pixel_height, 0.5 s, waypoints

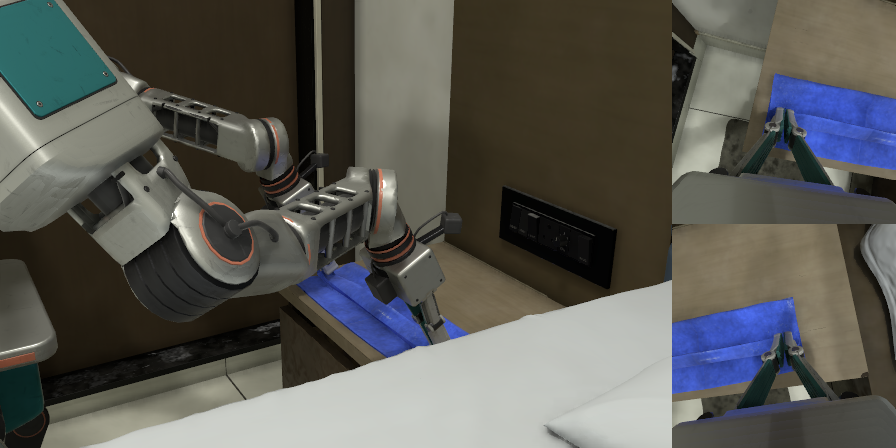R 143 546 986, 40 89 23, 50 0 -86, 2. L -22 546 1270, 39 89 23, 50 0 -86, 2. Camera 588, 0 35 94, 100 1 0

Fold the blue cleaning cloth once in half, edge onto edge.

R439338045500500500527 L326260045500500500528
